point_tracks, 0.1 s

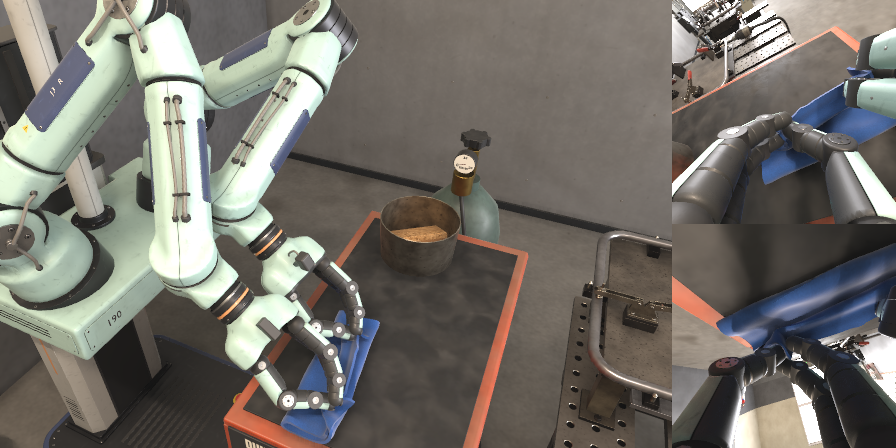R -12 245 761, 69 71 15, 60 -68 41, 0, tips 0 -9 177, 15 11 180, -15 -1 176. L 20 167 866, 67 72 17, -61 67 -43, 0, tips 0 9 178, 15 1 176, -15 -10 179. Camera 701, 0 -80 -59
0: (268.0, 336.4, 0.742)
1: (322.6, 397.7, 0.757)
2: (331.0, 386.5, 0.765)
3: (0.000, -0.009, 0.177)
4: (0.015, 0.011, 0.180)
5: (-0.015, -0.001, 0.176)
10: (297.7, 272.8, 0.845)
11: (343.8, 328.6, 0.861)
12: (351.0, 319.5, 0.870)
13: (0.000, 0.009, 0.178)
14: (0.015, 0.001, 0.176)
15: (-0.015, -0.010, 0.179)

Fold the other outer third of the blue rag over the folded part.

0: (264.3, 339.8, 0.738)
1: (316.2, 405.6, 0.748)
2: (330.3, 387.2, 0.762)
3: (0.000, -0.026, 0.177)
4: (0.015, 0.025, 0.178)
5: (-0.015, 0.020, 0.178)
10: (298.6, 270.0, 0.852)
11: (342.6, 327.2, 0.867)
12: (353.2, 313.8, 0.880)
13: (0.000, 0.021, 0.176)
14: (0.015, -0.020, 0.178)
15: (-0.015, -0.025, 0.178)
